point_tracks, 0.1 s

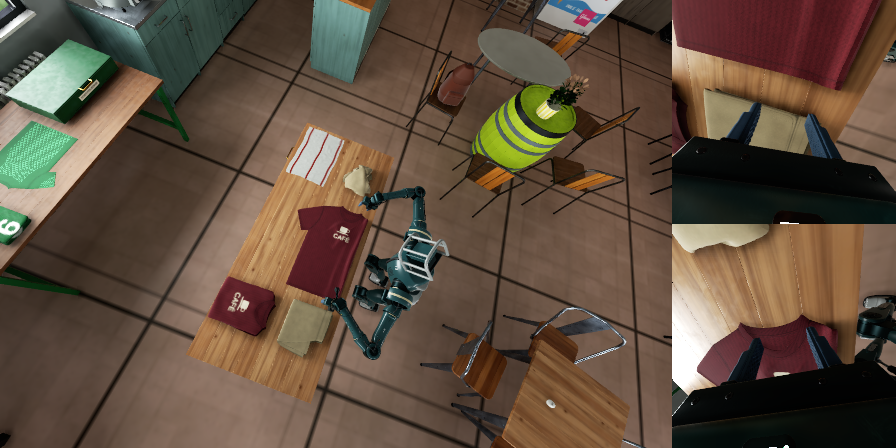R 205 -124 2054, -37 23 90, 86 44 24, 61. L -54 505 1778, -37 23 90, 86 44 24, 62. Base. Camera 2724, 15 -34 -93
0: (371.0, 201.1, 1.946)
1: (358.3, 203.5, 2.044)
2: (367.6, 208.6, 2.064)
10: (333.4, 303.0, 1.670)
11: (332.1, 305.0, 1.788)
12: (320.9, 300.1, 1.768)
base: (0.000, 0.000, 0.000)

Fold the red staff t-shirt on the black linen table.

0: (366.1, 197.6, 1.922)
1: (354.4, 201.1, 2.025)
2: (365.0, 206.3, 2.038)
10: (327.7, 299.5, 1.648)
11: (329.1, 302.7, 1.765)
12: (316.6, 297.4, 1.752)
